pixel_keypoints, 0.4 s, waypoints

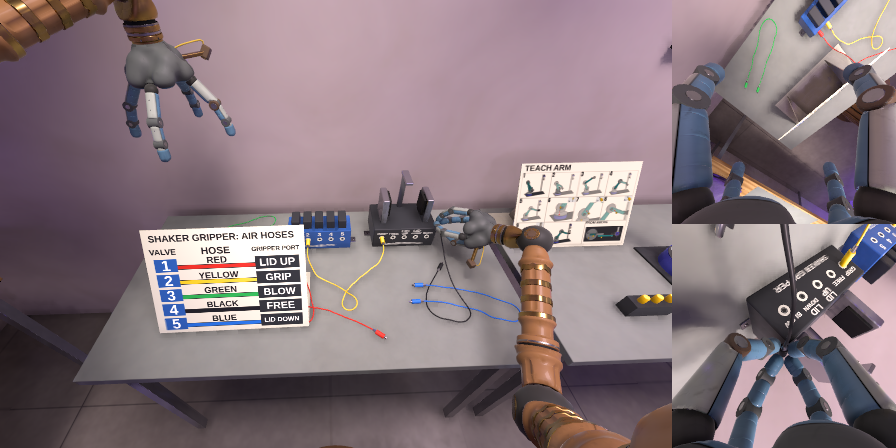R 366 -1 982, -61 -16 77, -22 -90 -37, 15, tips 0 -20 179, 16 4 177, 0 14 176, -14 0 176. L -362 -222 666, 0 72 69, 100 -2 3, 195, tips 0 110 179, 110 0 179, 0 -110 179, -110 0 179. Base. Camera 781, 0 -72 -70

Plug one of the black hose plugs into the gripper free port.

R636507500602502498603494503t500518489i479496487m500480487r519500488 L325276500393358500301360500 B500500500
